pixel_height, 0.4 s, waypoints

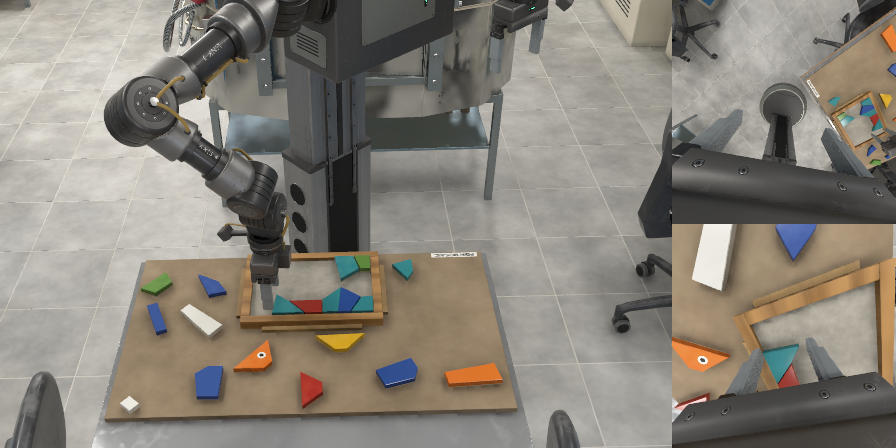R -158 1111 1221, 0 100 0, 10 0 100, 60. L 337 735 1486, 0 100 0, -75 0 -66, 110. Base. Camera 1172, -1 61 79, 100 2 0

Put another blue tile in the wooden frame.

R228277063500581500490 L514055437 B500500500
